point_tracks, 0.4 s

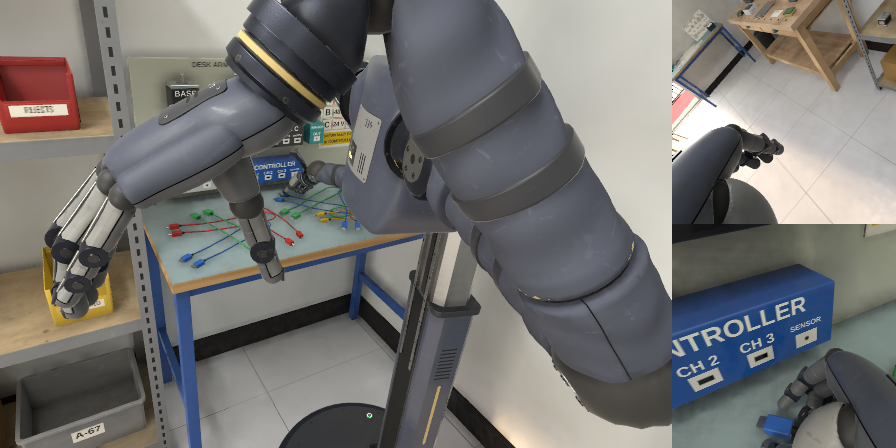R -185 -120 1597, -71 54 44, 22 -43 88, 16, tips 15 25 125, 15 69 125, 6 43 74, -10 40 66, -21 39 60. L -103 33 297, -9 88 46, 97 -3 24, 96, tips 15 12 123, 21 -106 124, 4 -106 125, -13 -107 122, -28 -104 102. Base. Camera 666, 9 -88 -46
0: (306.9, 170.5, 1.544)
1: (282.8, 191.9, 1.581)
2: (285.9, 188.4, 1.613)
3: (0.015, 0.025, 0.125)
4: (0.015, 0.069, 0.125)
5: (0.006, 0.043, 0.074)
6: (-0.010, 0.040, 0.066)
7: (-0.021, 0.039, 0.060)
10: (168.7, 90.6, 0.242)
11: (269.9, 267.1, 0.311)
12: (89.5, 276.2, 0.283)
13: (0.015, 0.012, 0.123)
14: (0.021, -0.106, 0.124)
15: (0.004, -0.106, 0.125)
16: (-0.013, -0.107, 0.122)
17: (-0.028, -0.104, 0.102)
base: (0.000, 0.000, 0.000)

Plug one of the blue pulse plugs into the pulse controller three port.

0: (306.3, 173.8, 1.552)
1: (282.3, 195.0, 1.590)
2: (285.5, 191.4, 1.621)
4: (0.014, 0.069, 0.126)
10: (169.8, 91.2, 0.241)
11: (270.8, 267.8, 0.310)
12: (90.2, 277.0, 0.282)
